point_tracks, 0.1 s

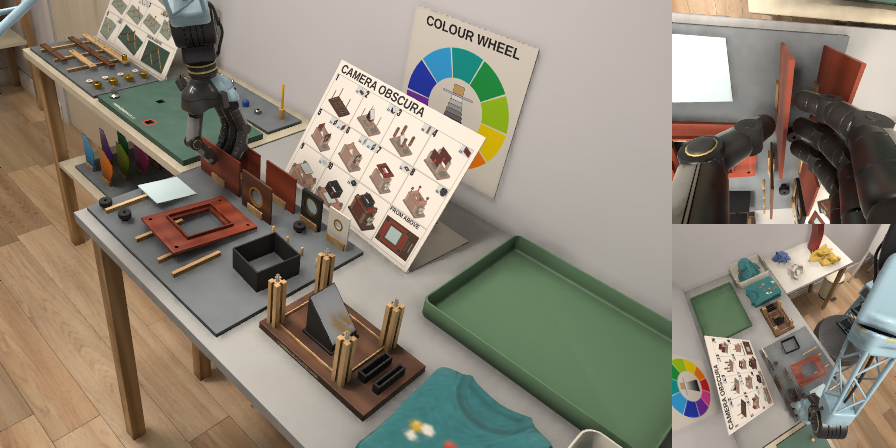R -257 -160 1325, 7 82 57, 71 -44 55, 18, tips 0 -21 176, 30 19 178, 0 20 178, -30 19 178. Camera 768, 10 -80 -59
0: (208.0, 99.4, 1.257)
1: (211.3, 153.7, 1.314)
2: (225.2, 147.3, 1.335)
3: (0.000, -0.021, 0.176)
4: (0.030, 0.019, 0.178)
5: (0.000, 0.020, 0.178)
6: (-0.030, 0.019, 0.178)

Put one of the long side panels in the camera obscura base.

0: (207.9, 99.4, 1.257)
1: (211.9, 153.4, 1.315)
2: (224.6, 147.6, 1.334)
3: (0.000, -0.018, 0.176)
4: (0.030, 0.016, 0.178)
5: (0.000, 0.017, 0.178)
6: (-0.030, 0.015, 0.178)
